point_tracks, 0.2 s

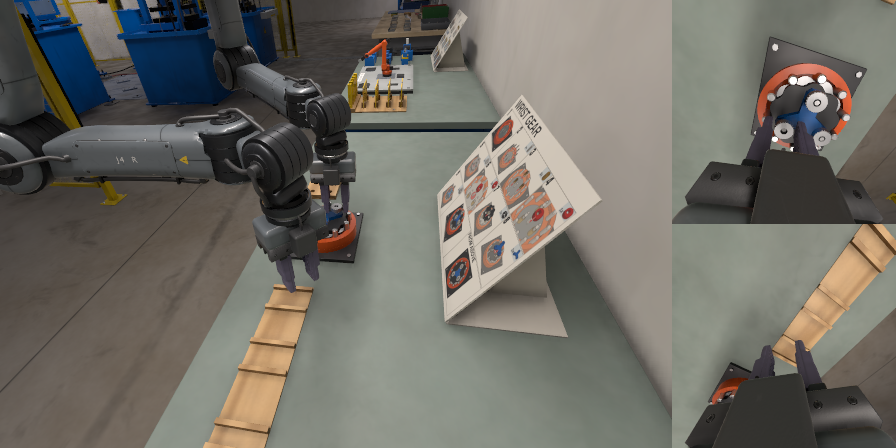R -57 84 547, 7 80 59, -83 38 -41, 32. L 1 -42 778, 7 80 59, -99 1 11, 32. Base. Camera 506, -7 -80 -59
0: (287.9, 214.0, 0.476)
1: (313.2, 268.0, 0.558)
2: (285.1, 282.3, 0.536)
10: (331.3, 156.3, 0.707)
11: (324.3, 204.6, 0.781)
12: (346.8, 204.3, 0.775)
base: (0.000, 0.000, 0.000)

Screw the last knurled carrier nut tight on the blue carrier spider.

0: (287.8, 214.1, 0.476)
1: (313.1, 268.1, 0.558)
2: (285.1, 282.4, 0.536)
10: (331.3, 156.3, 0.707)
11: (325.1, 207.7, 0.770)
12: (345.9, 201.4, 0.785)
